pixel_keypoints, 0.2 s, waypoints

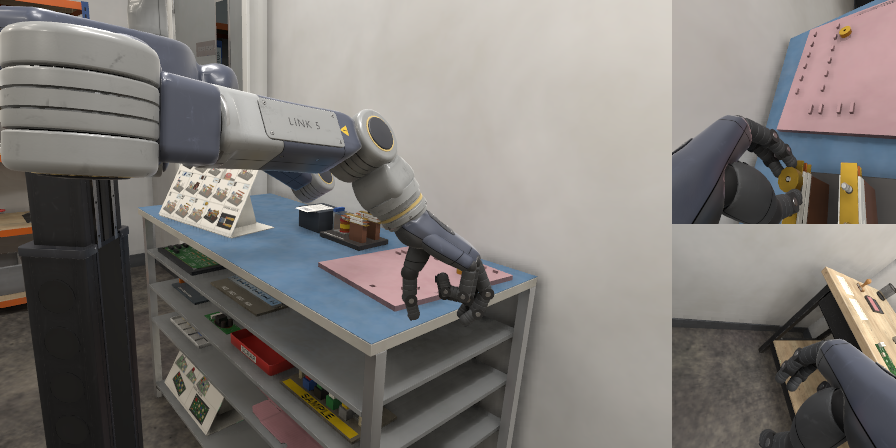R 134 112 600, -3 97 24, 100 4 -2, 49, tips 15 14 125, 24 79 126, 6 78 125, -10 40 66, -21 40 60. L 124 -45 1455, -3 97 24, -96 -9 26, 20, tips 15 -30 124, 25 -66 126, 6 -65 126, -10 -42 56, -22 -42 51. Base. Camera 428, 4 -97 -25

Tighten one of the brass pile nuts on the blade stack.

R609493500573626500630629500t500500500m500499500r500500500l499500499 L540420498532479485545476512t500507500i499495500m500494500r500501503l500501502 B500500500
